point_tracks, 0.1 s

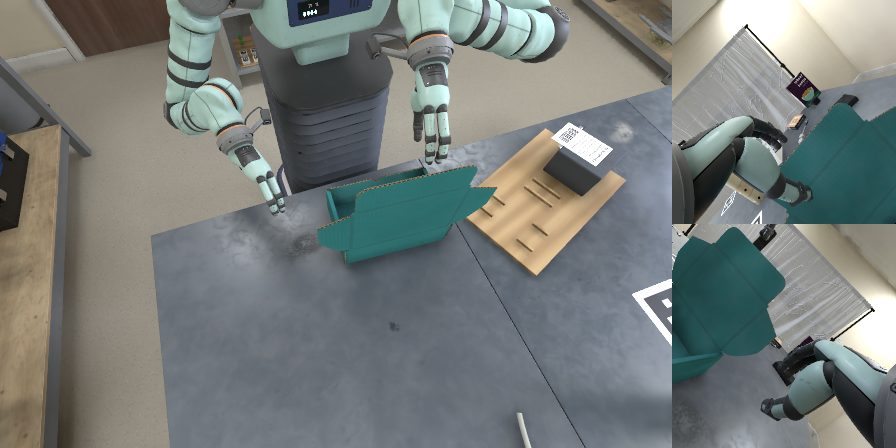R -117 -41 650, 25 78 58, 44 44 -78, 40, tips 12 13 104, 18 66 105, 3 65 105. L 138 -122 537, 6 78 62, -11 -61 78, 63, tips 12 -2 104, 18 -77 105, 3 -77 106. Base. Camera 1483, -2 -47 -88
0: (247.8, 143.2, 0.581)
1: (268.1, 195.4, 0.673)
2: (277.8, 207.9, 0.626)
3: (0.012, 0.013, 0.104)
4: (0.018, 0.066, 0.105)
5: (0.003, 0.065, 0.105)
10: (432.7, 61.5, 0.462)
11: (416.1, 133.5, 0.569)
12: (432.7, 156.7, 0.504)
13: (0.012, -0.002, 0.104)
14: (0.018, -0.077, 0.105)
15: (0.003, -0.077, 0.106)
base: (0.000, 0.000, 0.000)

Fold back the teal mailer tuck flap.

0: (247.9, 143.3, 0.581)
1: (268.1, 195.4, 0.674)
2: (277.8, 208.1, 0.626)
5: (0.004, 0.065, 0.105)
10: (445.8, 71.4, 0.454)
11: (426.9, 143.7, 0.559)
12: (445.4, 167.8, 0.493)
13: (0.012, -0.001, 0.104)
14: (0.017, -0.077, 0.105)
